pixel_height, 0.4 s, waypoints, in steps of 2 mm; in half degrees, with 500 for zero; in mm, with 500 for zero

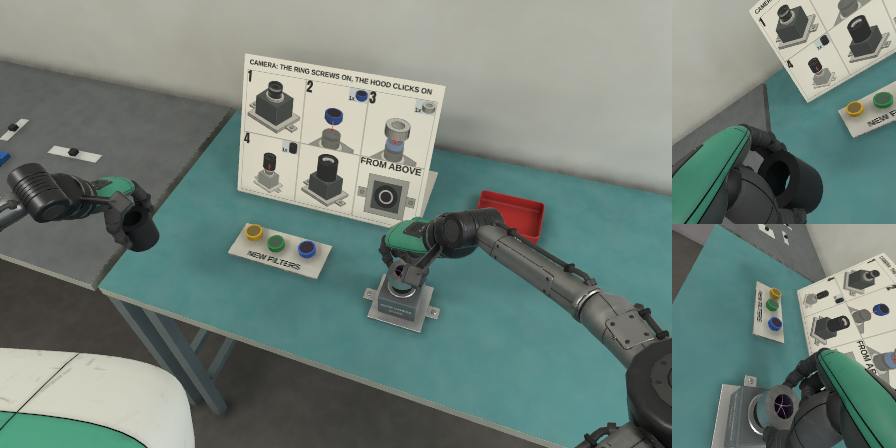R 70 733 500, 1 100 -1, -68 1 73, 26, tips 15 18 124, 15 75 125, 7 45 63, -10 42 56, -22 42 51. L -393 664 569, 0 100 0, -18 0 -98, 49, tips 15 -13 124, 24 -78 125, 6 -77 126, -10 -43 56, -22 -42 51. Camera 1636, -5 77 64, 100 6 0

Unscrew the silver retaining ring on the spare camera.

R402270453500438500485t500522495i503477495m500500500r500500500l501499501 L134226486500500500485t504458488i498522495m501520494r500501500l500500500
